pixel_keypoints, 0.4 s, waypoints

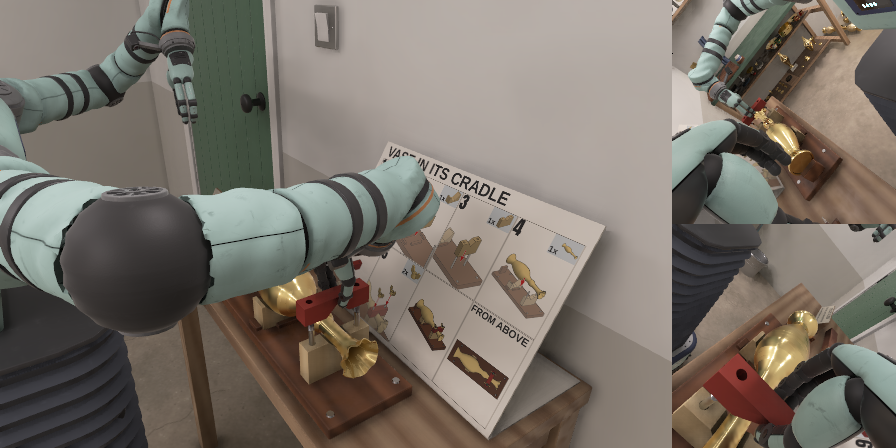R 0 95 671, 0 89 45, -55 -38 74, 19, tips 13 23 104, 17 55 105, 3 55 105. L -291 -212 946, 0 90 44, -44 -39 81, 55, tips 13 -5 105, 18 -72 105, 3 -73 105. Base. Camera 522, 0 -90 -44

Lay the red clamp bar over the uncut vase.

R501484503506609511496596495t501512497i500491497m500497499 L340236500345329500353341500t500500500i500500500m500500500 B500500500
